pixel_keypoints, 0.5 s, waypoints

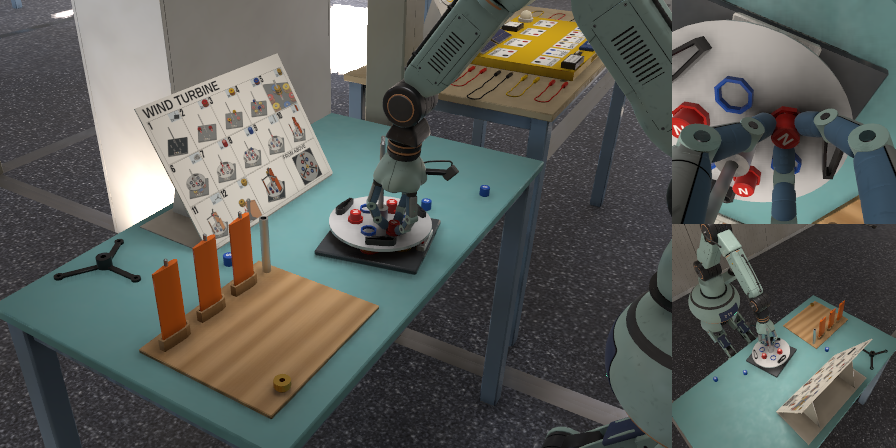R 109 -3 1294, -6 81 59, -50 48 -72, 17, tips 0 -16 147, 15 9 146, -14 8 147. Base. Camera 713, 0 -86 -50

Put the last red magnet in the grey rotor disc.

R564415501562488502551505498t500495500i504502500m496502500
